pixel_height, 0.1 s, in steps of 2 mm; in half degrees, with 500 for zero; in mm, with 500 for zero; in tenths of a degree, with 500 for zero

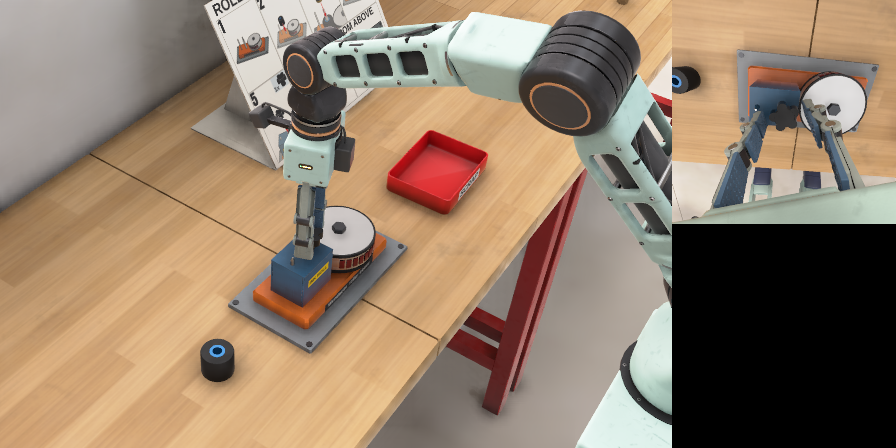R 22 901 968, 1 100 0, 23 0 97, 53. Base. Camera 1890, 4 67 74, 100 -7 0

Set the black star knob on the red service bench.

R309229494500535500500
